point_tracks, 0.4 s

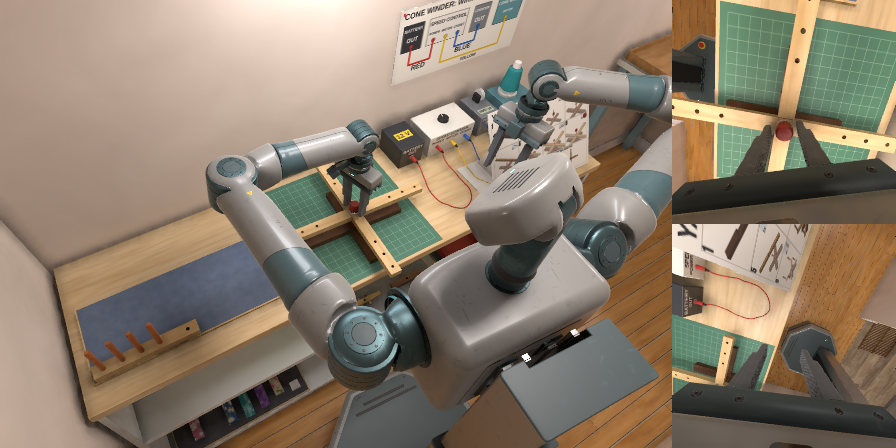R 428 -144 1191, -14 67 73, 64 62 -45, 60. L 53 -50 1298, -3 60 80, -73 -56 40, 45. Base. Camera 1101, 3 -60 -80
0: (518.4, 130.8, 1.103)
1: (486.4, 159.5, 1.209)
2: (511.1, 177.0, 1.173)
10: (356.3, 176.8, 1.203)
11: (345.2, 199.4, 1.311)
12: (362.2, 211.8, 1.285)
base: (0.000, 0.000, 0.000)

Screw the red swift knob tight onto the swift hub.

0: (518.3, 130.8, 1.103)
1: (486.4, 159.5, 1.209)
2: (511.0, 177.0, 1.173)
10: (356.2, 176.1, 1.202)
11: (342.3, 203.2, 1.300)
12: (364.8, 206.9, 1.294)
